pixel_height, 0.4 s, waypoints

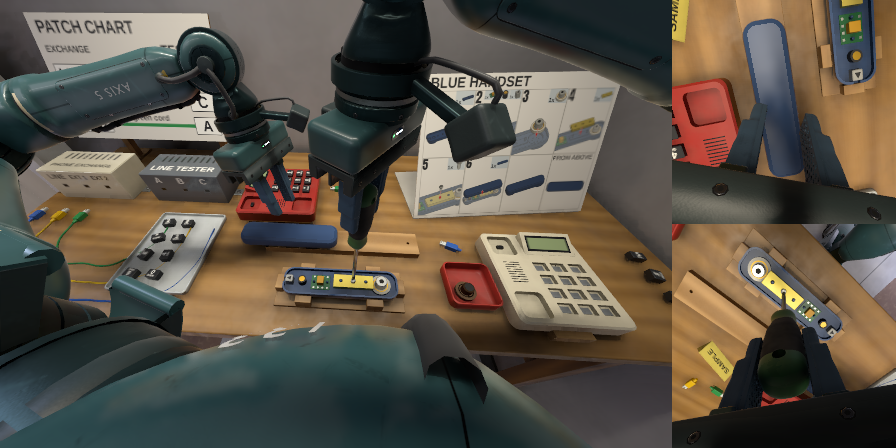R 29 190 191, -1 100 2, -64 0 -77, 31. L -98 270 299, 22 97 -10, -43 0 -90, 30. Base. Head 21 48. Camera 396, 0 74 67, 100 0 0

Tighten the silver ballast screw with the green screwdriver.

R359215199500473500469 L280200126 B500500500
